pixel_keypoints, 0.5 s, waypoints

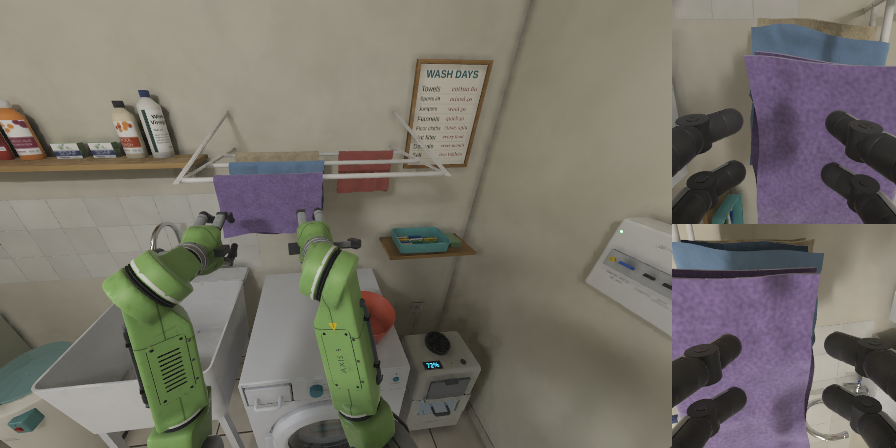R -67 18 568, -23 -22 95, 3 97 23, 49, tips 19 -33 147, 18 32 147, -18 32 146, -18 -33 146. L -265 25 551, -9 -23 97, -1 -97 -23, 48, tips 19 32 147, 18 -32 146, -18 -32 147, -18 32 147. Camera 832, 0 -89 -45

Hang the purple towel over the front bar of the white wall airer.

R479540462471500477473537468t500500500i500500500m500500500r500500500 L360549462384505477388543469t500501500i500500500m500500500r500500500
